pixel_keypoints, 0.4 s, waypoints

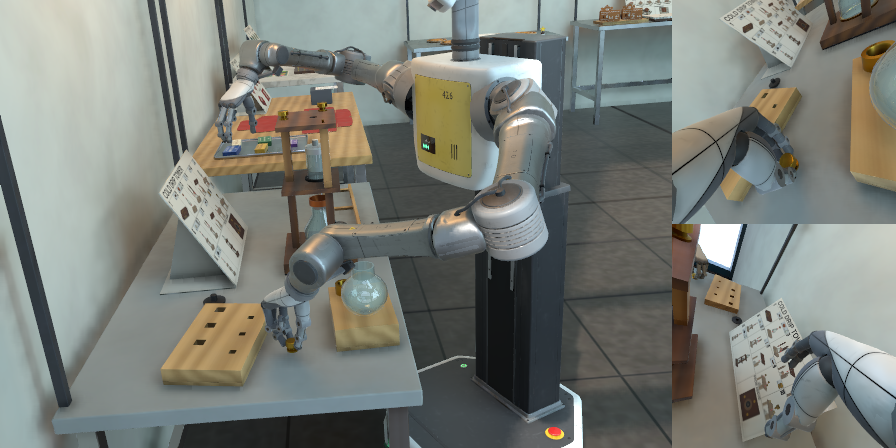R -268 -256 1903, 7 93 35, -64 31 -70, 89, tips 10 -1 133, 26 104 135, 7 104 135, -11 44 71. L -88 232 1350, 7 93 35, 72 19 -66, 17, tips 16 -34 134, 26 -67 135, 7 -67 135, -11 -44 67. Base. Camera 727, -7 -93 -35

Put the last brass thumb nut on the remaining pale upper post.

R399300500419357501389371498t500500500i500500500m500500500r500500500 L448571493458655496450651489t501485495i499510497m500507497r500499495 B500500500
